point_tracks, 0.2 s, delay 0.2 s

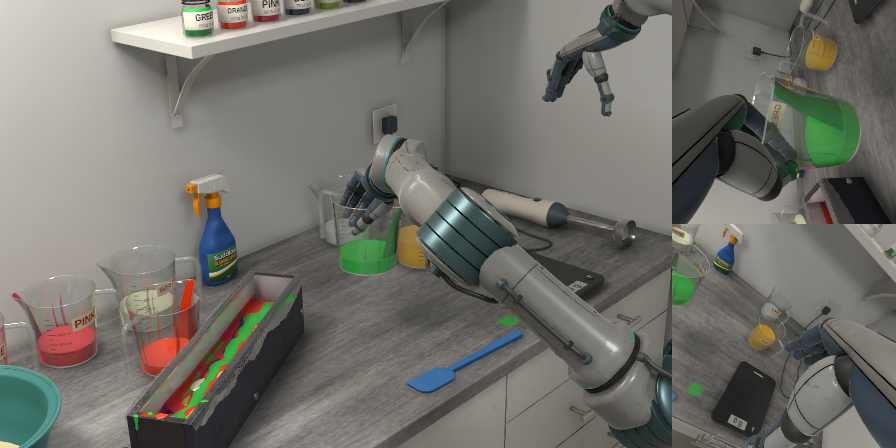R 398 -202 1596, 4 92 38, -65 -27 71, 93, tips 15 -10 122, 21 103 119, 4 105 123, -13 105 119, -28 101 98. L 38 4 1598, -49 69 54, -25 48 -84, 0, tips 15 -41 121, 21 -53 121, 4 -55 123, -12 -61 119, -27 -66 108. Camera 854, -4 -92 -38
0: (579.9, 27.9, 1.550)
1: (604.6, 106.9, 1.555)
2: (548.0, 94.6, 1.636)
3: (0.015, -0.010, 0.122)
4: (0.021, 0.103, 0.119)
5: (0.004, 0.105, 0.123)
6: (-0.013, 0.105, 0.119)
7: (-0.028, 0.101, 0.098)
10: (395.9, 173.4, 1.534)
11: (356.4, 228.1, 1.589)
12: (359.3, 222.4, 1.606)
13: (0.015, -0.041, 0.121)
14: (0.021, -0.053, 0.121)
15: (0.004, -0.055, 0.123)
16: (-0.012, -0.061, 0.119)
17: (-0.027, -0.066, 0.108)

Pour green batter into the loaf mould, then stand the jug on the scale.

0: (579.8, 27.9, 1.549)
1: (604.5, 106.8, 1.555)
2: (548.0, 94.5, 1.635)
10: (381.0, 171.6, 1.484)
11: (337.9, 232.1, 1.522)
12: (337.2, 225.9, 1.539)
13: (0.020, -0.070, 0.103)
14: (0.020, -0.036, 0.113)
15: (0.005, -0.045, 0.117)
16: (-0.012, -0.058, 0.118)
